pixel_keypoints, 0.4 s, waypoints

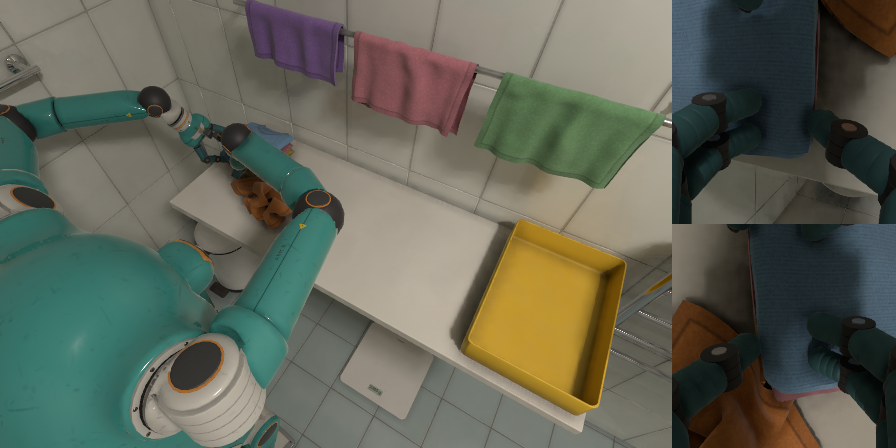R -250 -174 1071, -14 5 99, 48 -87 11, 27, tips 0 -22 146, 12 21 147, -12 22 147. L -320 -208 1098, 48 36 80, -48 87 -10, 26, tips 0 22 145, 12 -21 146, -12 -21 146. Base. Camera 1667, -2 -61 -79

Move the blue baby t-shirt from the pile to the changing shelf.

R408396508407423507416398508t500500500i500500500m500500500 L357361508385407507394384508t500499499i500500500m500500500 B500500500
